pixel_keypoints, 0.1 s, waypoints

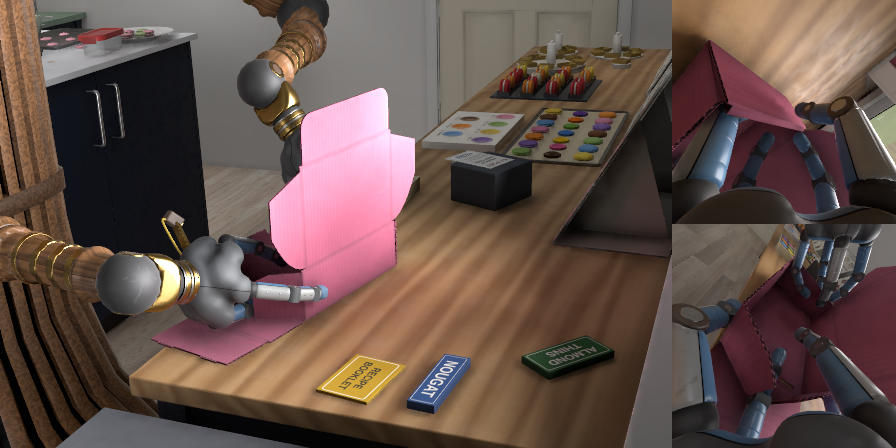R -102 87 1462, 58 4 81, 80 16 -58, 161, tips 0 -87 179, 32 5 189, 2 93 179, -12 4 183. L 42 -8 1587, 59 80 -7, 51 -30 80, 50, tips 0 35 179, 33 2 178, 0 -35 179, -35 0 179. Base. Camera 1411, -5 -94 -34

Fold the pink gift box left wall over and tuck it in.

R377598501392575498473609503t500502500i500500500m499493501r480500506 L483409502536485503513506501t500500500i496504498m500499500r500500500 B500500500
